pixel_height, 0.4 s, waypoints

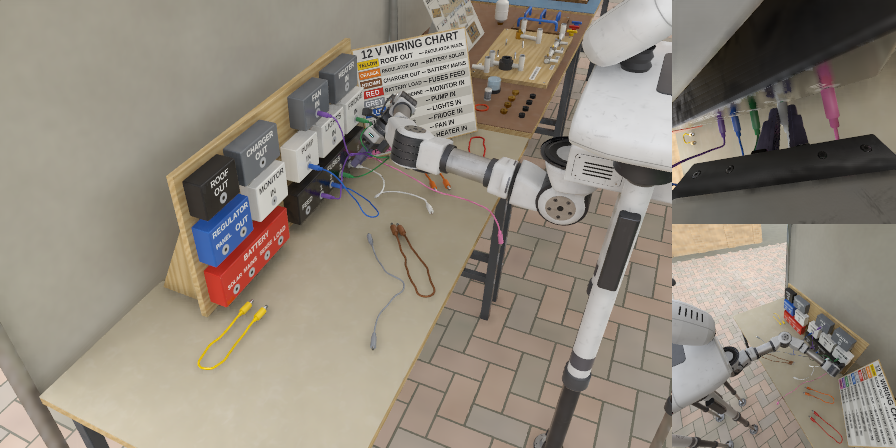R 19 984 1580, -63 76 -15, 41 49 77, 12. Base. Camera 1051, -3 61 79, 100 4 0

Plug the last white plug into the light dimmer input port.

R356162066499499501516 B500500500
